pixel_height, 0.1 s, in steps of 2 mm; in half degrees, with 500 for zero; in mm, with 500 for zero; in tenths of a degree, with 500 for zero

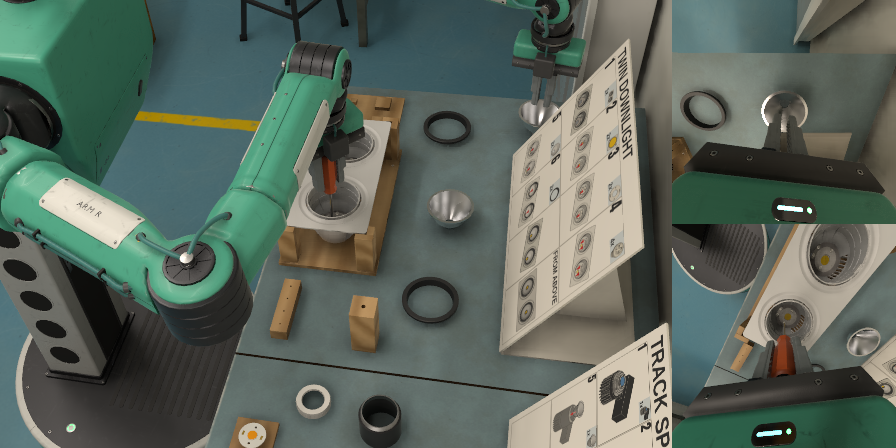R -70 921 929, 0 100 2, 85 -1 52, 25. L 300 987 1172, -1 100 0, 93 0 -36, 9. Base. Camera 1868, -5 74 67, 100 6 0

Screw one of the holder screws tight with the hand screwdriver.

R327176475500497500475 L541096440500500500501 B500500500
